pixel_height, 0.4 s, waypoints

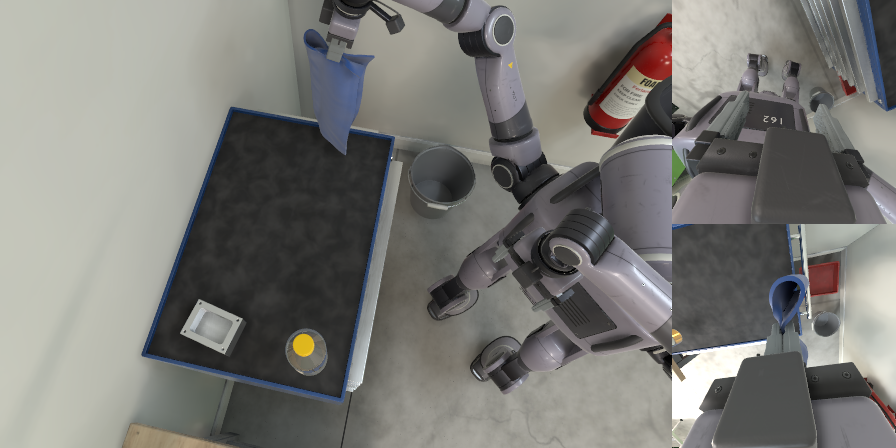R -1 731 663, -21 98 4, 20 0 98, 6. L 320 777 208, 0 100 0, -54 0 84, 94. Camera 1070, 0 93 37, 100 0 0

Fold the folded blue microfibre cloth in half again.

R331074304499500495494 L520279293
